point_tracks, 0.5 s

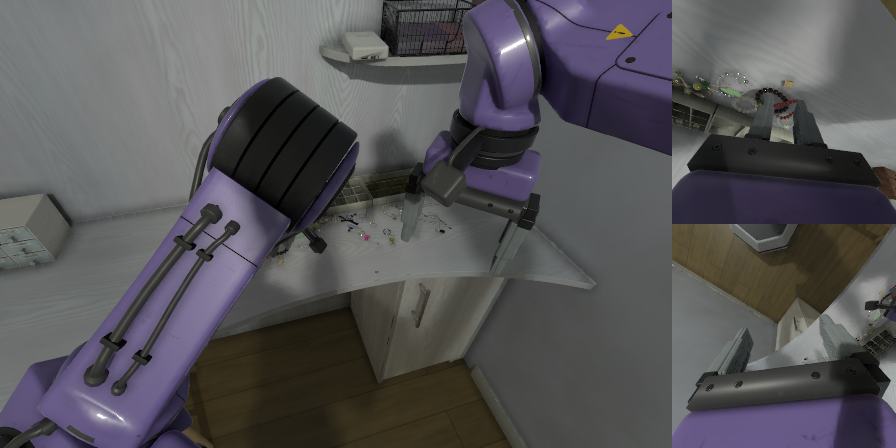R 136 22 380, 0 74 68, -87 -33 36, 94. L -133 52 752, -25 50 83, -74 46 -50, 30. Camera 602, 0 -74 -68
0: (482.8, 151.0, 0.299)
1: (502.7, 259.9, 0.359)
2: (405.1, 225.5, 0.401)
10: (284.2, 218.9, 0.653)
11: (268.9, 250.6, 0.740)
12: (286.6, 240.1, 0.764)

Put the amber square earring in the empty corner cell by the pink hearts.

0: (482.6, 151.0, 0.299)
1: (502.5, 259.8, 0.360)
2: (405.0, 225.5, 0.401)
10: (284.3, 231.6, 0.674)
11: (269.4, 261.0, 0.761)
12: (286.6, 250.4, 0.786)
